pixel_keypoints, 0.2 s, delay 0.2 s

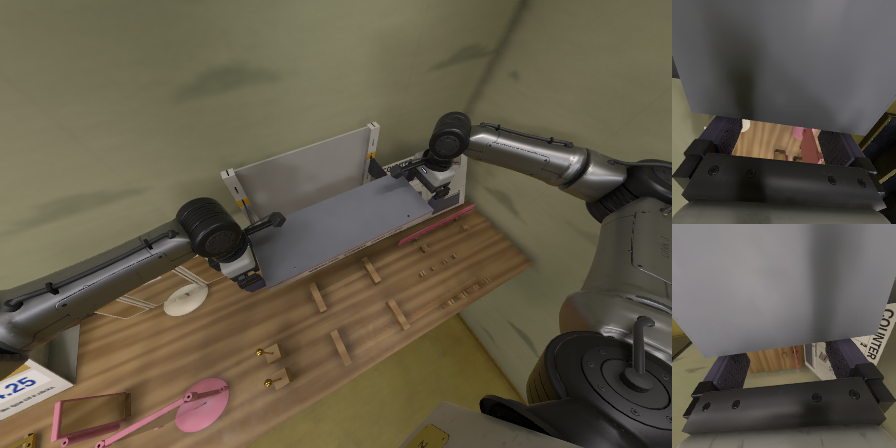R 231 -90 615, -5 55 84, -45 -76 47, 94. L -192 92 505, 5 50 86, 45 76 -47, 94. Head -35 58. Camera 839, 0 -53 -85

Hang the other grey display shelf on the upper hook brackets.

R586380540582454535558413531 L387493557419562549406503544 E501500
